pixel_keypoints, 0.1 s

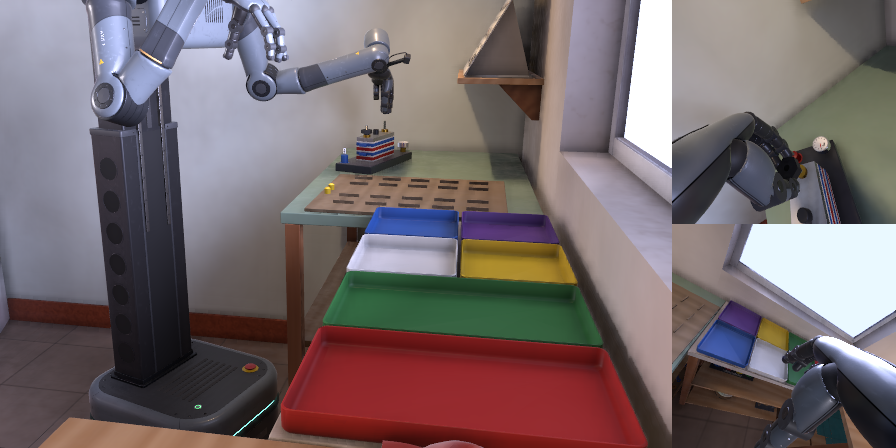R -154 -320 1236, 0 96 28, 88 13 -46, 96, tips 17 -13 122, 29 106 123, 6 107 125, -18 107 121. L 154 -359 2047, 1 96 27, -18 27 -95, 23, tips 17 -26 123, 25 -68 125, 6 -65 124, -14 -43 56. Base. Camera 1198, 0 -96 -28

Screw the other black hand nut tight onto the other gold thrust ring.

R415146500 L549269508549328512548327505t502483495i499512496m500504498r500500500 B500500500
